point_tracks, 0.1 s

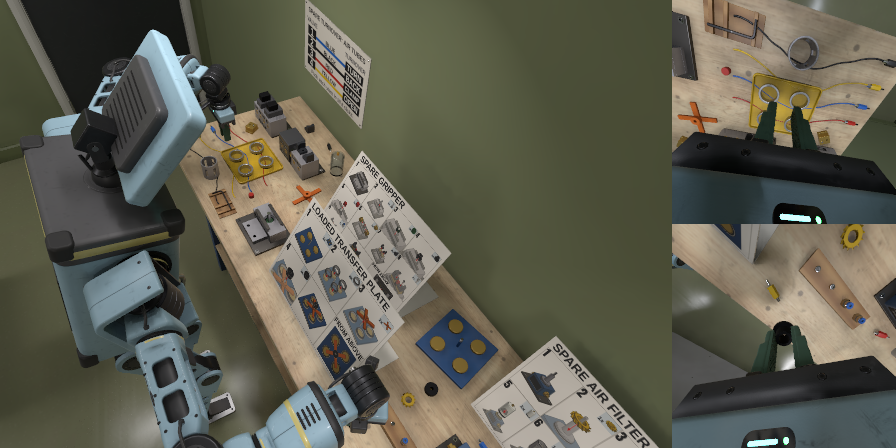R 44 435 981, -5 62 79, 100 9 -1, 21. L -366 -297 1467, -5 61 79, -52 -69 50, 21. Base. Camera 1170, 6 -61 -79
0: (359.7, 403.4, 0.887)
1: (345.5, 418.6, 0.982)
2: (364.0, 420.4, 0.981)
10: (219.0, 103.7, 1.373)
11: (222.1, 129.8, 1.478)
12: (227.0, 137.2, 1.457)
base: (0.000, 0.000, 0.000)

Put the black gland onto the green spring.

0: (343.8, 376.8, 0.920)
1: (332.7, 393.5, 1.015)
2: (347.3, 395.6, 1.014)
10: (219.1, 103.9, 1.374)
11: (222.2, 130.1, 1.479)
12: (227.1, 137.4, 1.458)
